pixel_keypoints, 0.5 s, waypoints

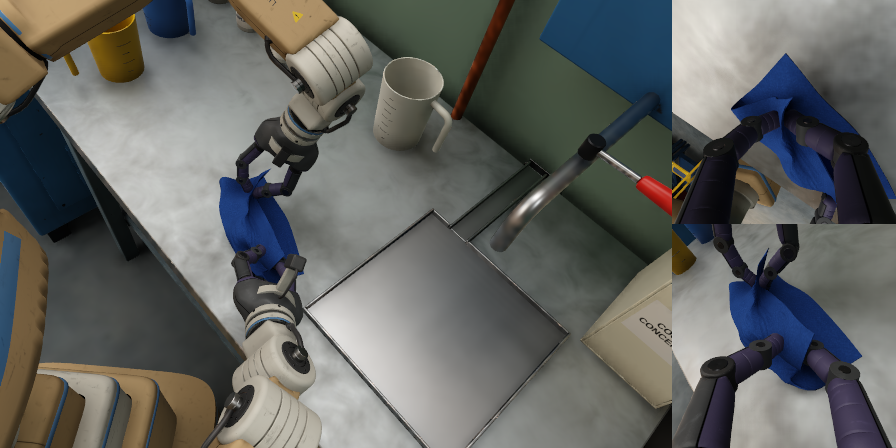R -103 45 744, -16 -49 85, 85 37 37, 0, tips 0 -7 146, 0 7 148. L -127 -56 806, -51 50 70, 83 50 25, 0, tips 0 7 146, 0 -9 147. Camera 1490, 12 -53 -84

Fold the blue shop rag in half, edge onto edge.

R436624497427542499441549498t500533478i500453462 L458375498433451501422441502t500468479i500544466
